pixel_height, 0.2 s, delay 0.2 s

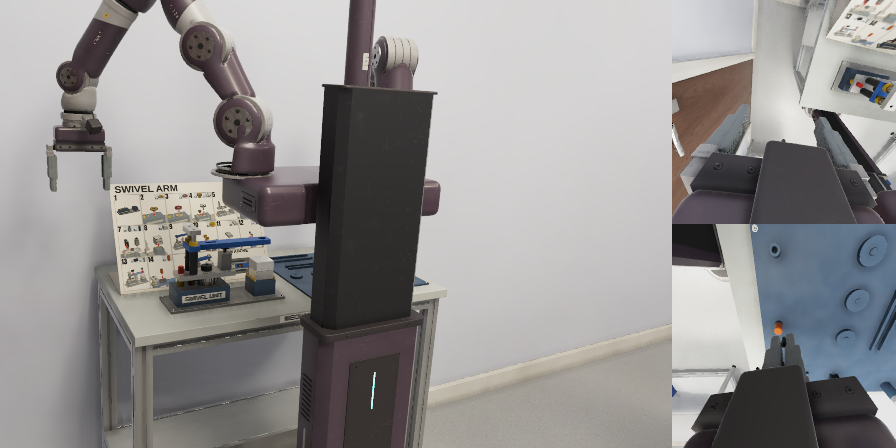R 84 457 1571, 1 100 1, -65 0 76, 9. L -533 239 1228, -1 100 -1, 86 1 52, 94. Base. Camera 551, 2 23 97, 100 -7 0

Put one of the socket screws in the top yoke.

R323243133499470502492 L079184312500500500500 B500500500
